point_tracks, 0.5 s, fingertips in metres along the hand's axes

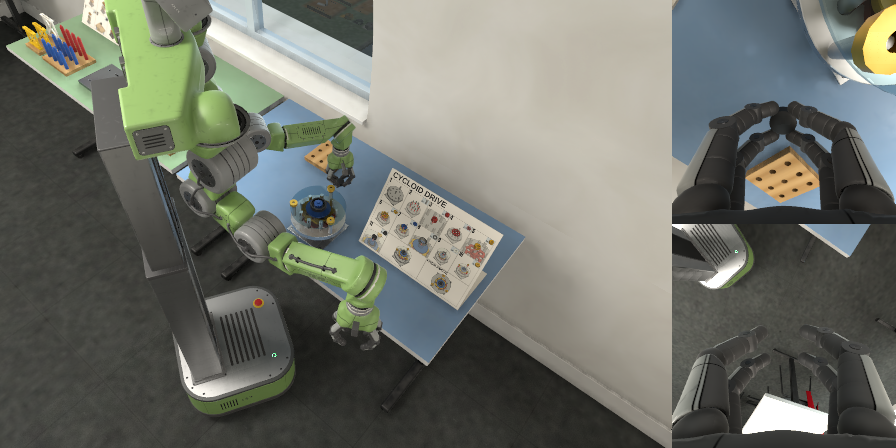R 45 269 1207, -4 63 78, 98 18 -10, 34, tips 18 -25 146, 18 25 147, -18 25 146, -18 -25 146. L 14 -162 1893, -2 62 78, -98 12 -12, 9, tips 19 11 146, 18 -13 145, -18 -13 145, -18 10 146. Base. Camera 1462, 4 -62 -78
0: (357.8, 310.7, 1.114)
1: (342.8, 333.3, 1.209)
2: (365.1, 337.9, 1.204)
3 thumb: (0.018, -0.025, 0.146)
4 index: (0.018, 0.025, 0.147)
5 middle: (-0.018, 0.025, 0.146)
6 ring: (-0.018, -0.025, 0.146)
10: (339.6, 156.5, 1.799)
11: (335.0, 180.2, 1.891)
12: (342.5, 179.4, 1.894)
13 thumb: (0.019, 0.011, 0.146)
14 index: (0.018, -0.013, 0.145)
15 middle: (-0.018, -0.013, 0.145)
16 ring: (-0.018, 0.010, 0.146)
base: (0.000, 0.000, 0.000)

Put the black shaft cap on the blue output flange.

0: (357.9, 310.7, 1.114)
1: (342.9, 333.3, 1.209)
2: (365.1, 338.0, 1.204)
4 index: (0.018, 0.026, 0.147)
5 middle: (-0.018, 0.025, 0.147)
10: (337.3, 138.5, 1.696)
11: (332.6, 164.5, 1.788)
12: (339.7, 163.6, 1.792)
13 thumb: (0.019, 0.010, 0.146)
14 index: (0.018, -0.011, 0.145)
15 middle: (-0.018, -0.011, 0.146)
16 ring: (-0.018, 0.009, 0.146)
